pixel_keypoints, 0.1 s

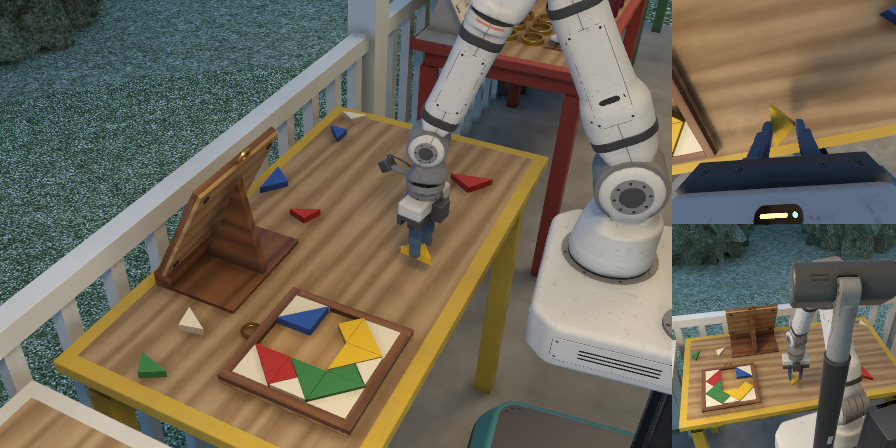R 160 39 1424, 1 80 60, 58 -49 65, 33. Base. Camera 960, -1 -80 -60

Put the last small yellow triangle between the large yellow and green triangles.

R579460487570550488580529488 B500500500
